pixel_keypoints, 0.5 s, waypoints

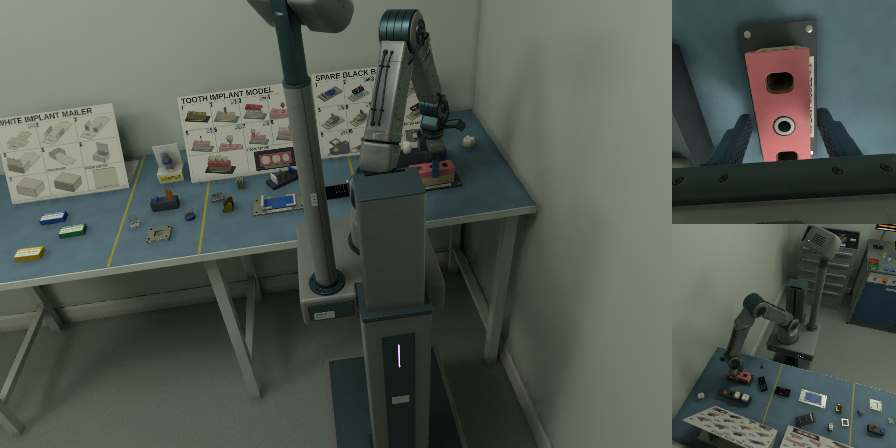R 312 -183 1716, 10 77 63, 11 62 -78, 67. Base. Camera 1032, -10 -77 -63

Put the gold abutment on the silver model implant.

R595340502 B500500500
